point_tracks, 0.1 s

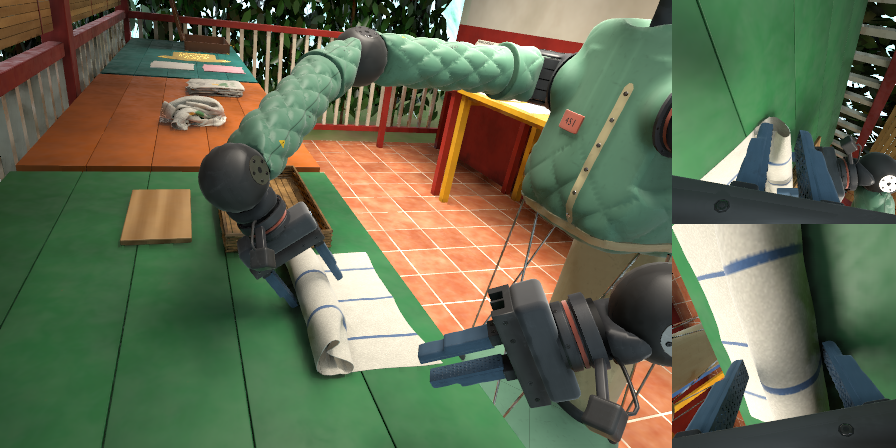R -35 91 688, 45 72 53, -85 52 1, 69. L 103 144 468, -87 32 37, -44 -85 -29, 22. Camera 1226, 11 -89 -44
0: (270.1, 226.6, 0.625)
1: (336.9, 268.2, 0.688)
2: (286.9, 298.9, 0.689)
10: (558.7, 336.2, 0.424)
11: (427.8, 347.4, 0.462)
12: (443.0, 378.6, 0.474)

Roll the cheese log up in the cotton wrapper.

0: (269.6, 226.2, 0.625)
1: (335.6, 268.5, 0.688)
2: (287.3, 298.1, 0.689)
10: (558.5, 336.2, 0.424)
11: (427.7, 347.4, 0.462)
12: (442.9, 378.6, 0.474)
